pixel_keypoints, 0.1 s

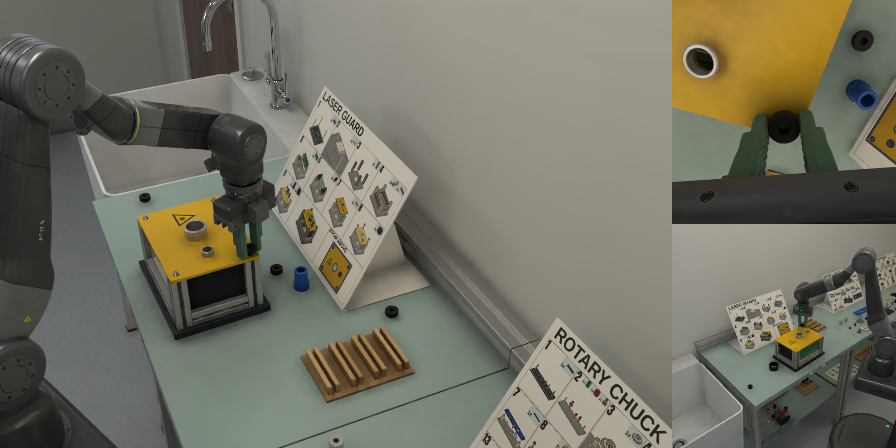R -159 44 1521, 2 82 57, 66 -44 61, 25. Base. Camera 1923, -1 -82 -57

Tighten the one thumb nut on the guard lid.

R407455500408540505416533495 B500500500
